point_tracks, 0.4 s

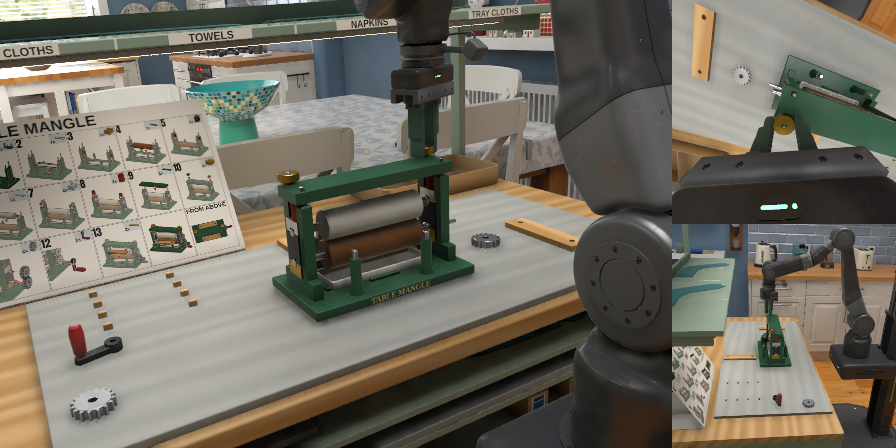R 135 -118 963, 6 95 32, -60 29 -75, 29. Base. Camera 1184, -7 -94 -32
0: (422.0, 65.7, 0.925)
1: (430.7, 142.9, 0.982)
2: (415.1, 149.1, 0.945)
base: (0.000, 0.000, 0.000)

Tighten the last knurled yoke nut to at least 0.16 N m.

0: (421.7, 65.5, 0.925)
1: (436.0, 143.8, 0.971)
2: (409.4, 147.8, 0.955)
